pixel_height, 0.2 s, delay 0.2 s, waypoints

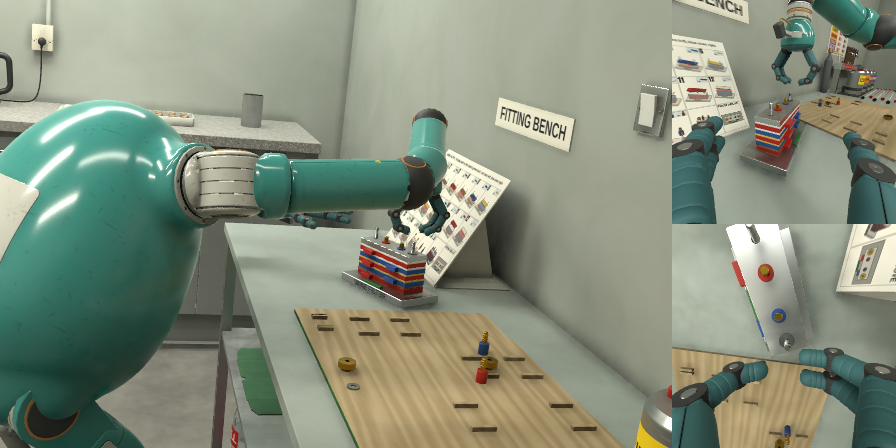R 217 430 1729, 0 100 0, 92 0 40, 29, tips 0 -24 129, 12 22 131, -12 23 130. L 32 454 1878, 84 9 -54, -54 0 -84, 126, tips 0 75 145, 12 -74 147, -12 -74 147. Base. Camera 583, 3 24 97, 99 -11 0

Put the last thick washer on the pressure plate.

R416235155500501500500t500500500i500500500m500500501 L328219129500499500500 B500500500
